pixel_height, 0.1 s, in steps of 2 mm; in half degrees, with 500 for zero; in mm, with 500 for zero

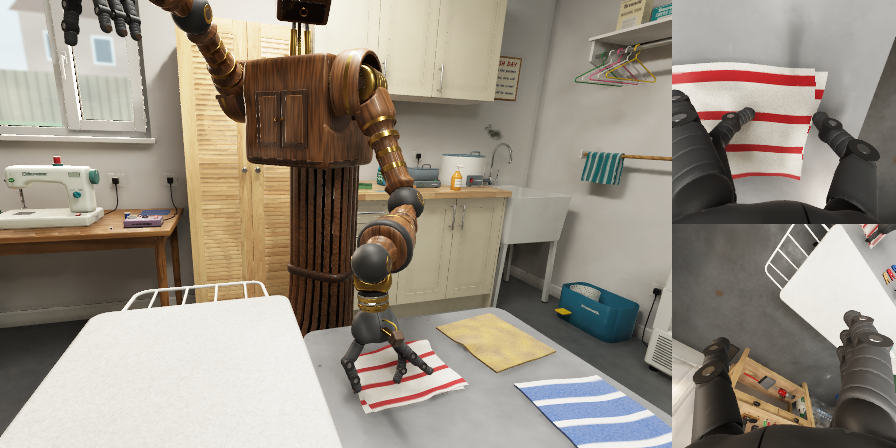R -404 -159 628, 0 100 0, 88 0 -47, 126, tips 0 -75 145, 23 74 147, 0 74 147, -23 74 147. L 95 459 581, 9 98 -16, -96 4 -29, 68, tips 0 43 145, 23 -102 130, 0 -42 147, -23 -98 133. Camera 1220, 1 24 97, 100 -3 0

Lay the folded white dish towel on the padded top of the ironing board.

R093030690 L376379381500500500501t500501500i500498498m500500500r500496496
